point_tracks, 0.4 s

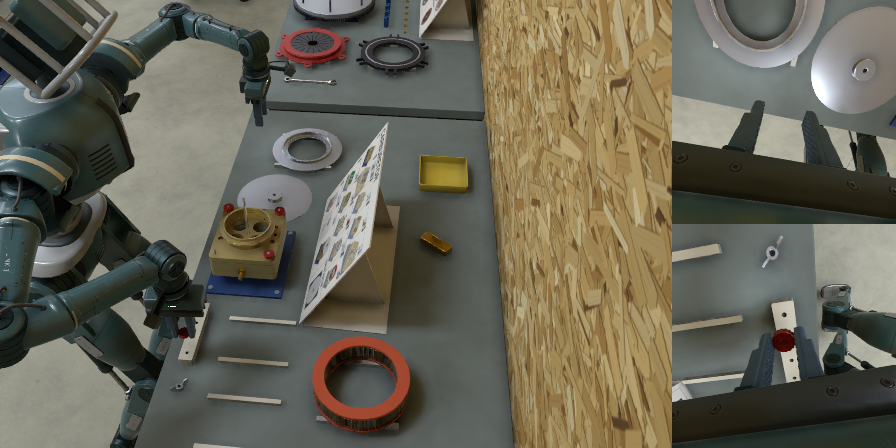R -312 219 1402, 1 73 68, -100 -1 3, 23. L -199 -287 1824, 1 73 69, -11 68 -72, 43. Base. Camera 2019, -1 -73 -68
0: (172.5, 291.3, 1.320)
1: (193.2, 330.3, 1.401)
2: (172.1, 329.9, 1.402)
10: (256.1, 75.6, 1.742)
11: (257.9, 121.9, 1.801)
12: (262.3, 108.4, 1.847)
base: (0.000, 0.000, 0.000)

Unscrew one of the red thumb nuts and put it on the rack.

0: (173.2, 302.3, 1.333)
1: (188.0, 340.4, 1.414)
2: (178.4, 339.7, 1.416)
10: (256.1, 75.6, 1.742)
11: (257.9, 121.9, 1.801)
12: (262.3, 108.5, 1.847)
